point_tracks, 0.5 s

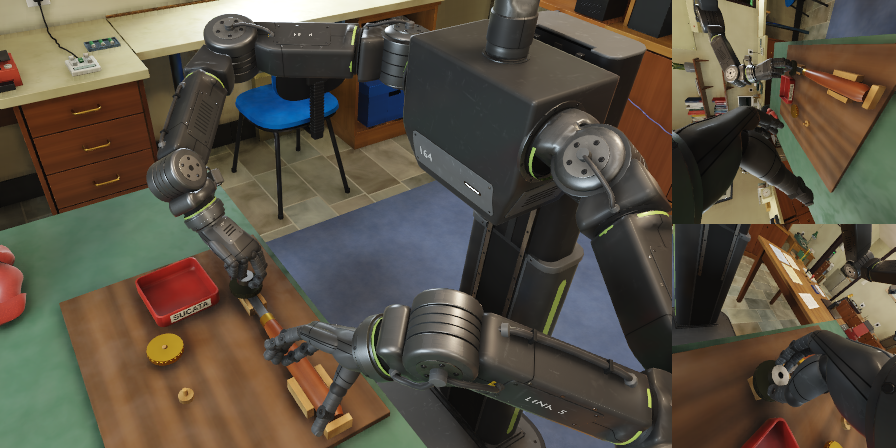R -152 86 950, -2 78 63, 88 30 -35, 25, tips 13 21 104, 20 58 105, 6 59 106, -8 36 47, -18 35 43. L -39 186 640, -59 76 25, 43 57 -70, 81, tips 13 10 103, 18 -89 104, 3 -90 105, -11 -90 102, -24 -88 86. Base. Camera 723, 1 -78 -62
0: (236.8, 218.3, 0.875)
1: (232.4, 270.2, 0.958)
2: (254.8, 279.3, 0.942)
3: (0.013, 0.021, 0.104)
4: (0.020, 0.058, 0.105)
5: (0.006, 0.059, 0.106)
6: (-0.008, 0.036, 0.047)
7: (-0.018, 0.035, 0.043)
10: (365.0, 311.5, 0.610)
11: (318.5, 425.6, 0.605)
12: (283.8, 356.3, 0.675)
13: (0.013, 0.010, 0.103)
14: (0.018, -0.089, 0.104)
15: (0.003, -0.090, 0.105)
16: (-0.011, -0.090, 0.102)
17: (-0.024, -0.088, 0.086)
base: (0.000, 0.000, 0.000)

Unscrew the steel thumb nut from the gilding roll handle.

0: (237.1, 217.6, 0.877)
1: (243.5, 263.7, 0.972)
2: (243.8, 284.9, 0.932)
3: (0.013, 0.018, 0.104)
4: (0.020, 0.061, 0.105)
5: (0.006, 0.062, 0.106)
6: (-0.008, 0.035, 0.050)
7: (-0.018, 0.034, 0.046)
10: (364.8, 310.6, 0.610)
11: (318.5, 424.7, 0.605)
12: (283.8, 355.6, 0.676)
